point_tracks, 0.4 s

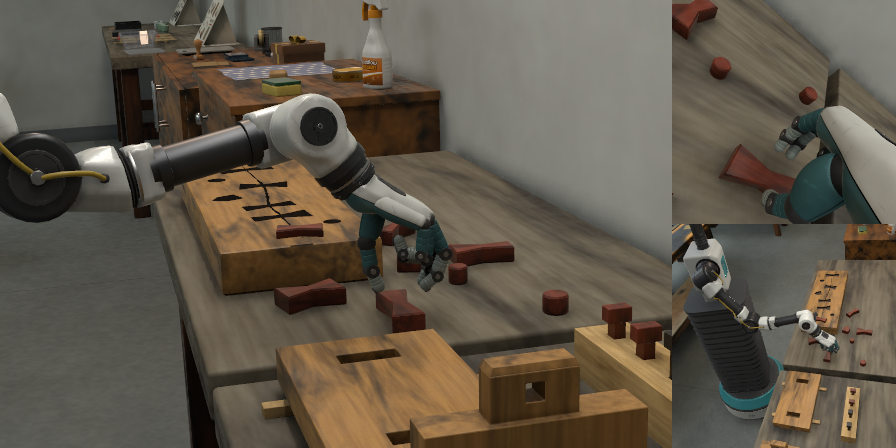R 79 67 1328, 5 97 24, 99 -8 13, 41, tips 15 19 124, 24 75 126, 6 75 125, -10 41 65, -22 39 59. Base. Camera 443, -5 -97 -24
0: (397.0, 181.3, 1.299)
1: (375.5, 280.8, 1.324)
2: (425.4, 276.2, 1.332)
3: (0.015, 0.019, 0.124)
4: (0.024, 0.075, 0.126)
5: (0.006, 0.075, 0.125)
6: (-0.010, 0.041, 0.065)
7: (-0.022, 0.039, 0.059)
base: (0.000, 0.000, 0.000)

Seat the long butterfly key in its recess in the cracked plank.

0: (398.8, 202.4, 1.306)
1: (377.1, 300.9, 1.331)
2: (426.8, 296.3, 1.340)
5: (0.006, 0.074, 0.125)
7: (-0.021, 0.039, 0.059)
base: (0.000, 0.000, 0.001)
